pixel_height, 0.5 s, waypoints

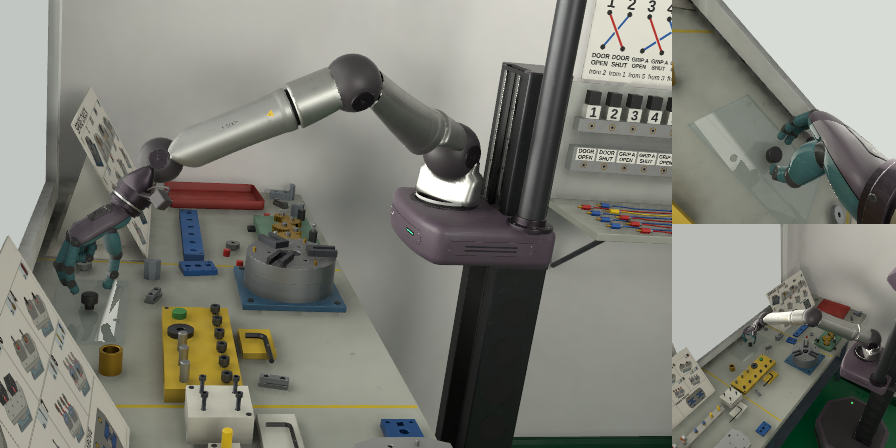R -347 579 1378, 0 100 0, -89 0 -46, 40, tips 15 20 125, 24 75 126, 7 74 126, -10 40 66, -21 39 60. Base. Camera 631, 3 30 95, 99 -11 0

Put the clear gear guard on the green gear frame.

R089296027500500500501t500500500i500500500m500500500r500500500l500500500 B500500500
